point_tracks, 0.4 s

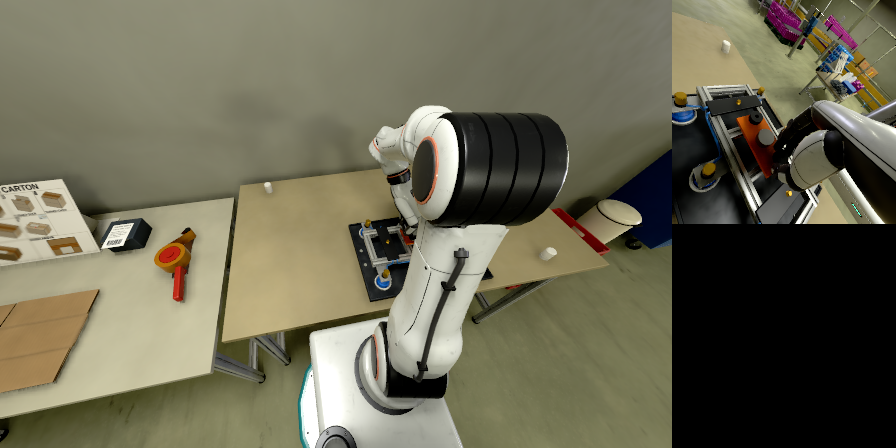R 246 21 741, 1 63 77, 67 57 -47, 20, tips 21 44 176, 34 85 178, 9 85 178, -14 60 80, -31 59 73. Base. Camera 725, 0 -63 -78
0: (420.0, 204.1, 0.648)
1: (404.6, 226.0, 0.750)
2: (414.7, 233.1, 0.731)
3: (0.021, 0.044, 0.176)
4: (0.034, 0.085, 0.178)
5: (0.009, 0.085, 0.178)
6: (-0.014, 0.060, 0.080)
7: (-0.031, 0.059, 0.073)
base: (0.000, 0.000, 0.000)

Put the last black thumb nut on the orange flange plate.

0: (419.9, 204.7, 0.650)
1: (407.8, 226.9, 0.751)
2: (411.0, 232.8, 0.735)
3: (0.022, 0.056, 0.173)
4: (0.033, 0.078, 0.176)
5: (0.009, 0.079, 0.176)
6: (-0.014, 0.061, 0.079)
7: (-0.030, 0.059, 0.073)
